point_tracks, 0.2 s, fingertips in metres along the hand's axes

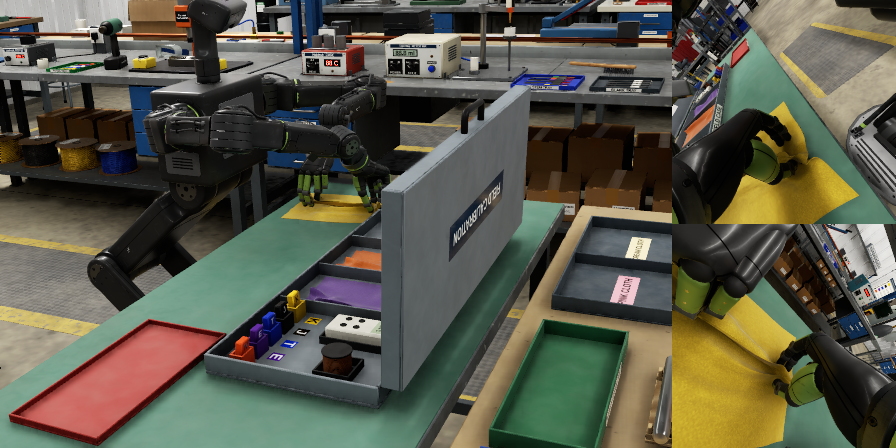R 92 -45 2064, 22 93 29, 44 -36 82, 19, tips 16 33 123, 23 67 125, 6 67 125, -10 41 60, -21 40 54. L -60 -64 2137, 3 95 31, 45 -29 85, 30, tips 15 -26 124, 24 -71 125, 6 -70 125, -10 -40 66, -21 -39 59. Base. Camera 679, -5 -94 -34
0: (361.9, 159.1, 2.029)
1: (368.8, 207.8, 2.048)
2: (375.3, 202.4, 2.080)
3 thumb: (0.016, 0.033, 0.123)
4 index: (0.023, 0.067, 0.125)
5 middle: (0.006, 0.067, 0.125)
6 ring: (-0.010, 0.041, 0.060)
7 little: (-0.021, 0.040, 0.054)
10: (309.7, 152.6, 2.100)
11: (316.2, 195.5, 2.158)
12: (307.2, 200.6, 2.116)
13 thumb: (0.015, -0.026, 0.124)
14 index: (0.024, -0.071, 0.125)
15 middle: (0.006, -0.070, 0.125)
16 ring: (-0.010, -0.040, 0.066)
17 little: (-0.021, -0.039, 0.059)
base: (0.000, 0.000, 0.000)

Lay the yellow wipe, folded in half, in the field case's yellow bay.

0: (362.0, 160.3, 2.030)
1: (368.1, 209.5, 2.045)
2: (375.7, 203.1, 2.084)
3 thumb: (0.015, 0.027, 0.125)
4 index: (0.024, 0.067, 0.126)
6 ring: (-0.010, 0.040, 0.065)
7 little: (-0.021, 0.039, 0.059)
10: (310.3, 153.9, 2.103)
11: (316.1, 197.0, 2.158)
12: (308.2, 201.5, 2.121)
13 thumb: (0.016, -0.032, 0.123)
14 index: (0.023, -0.067, 0.125)
15 middle: (0.006, -0.066, 0.124)
16 ring: (-0.010, -0.040, 0.064)
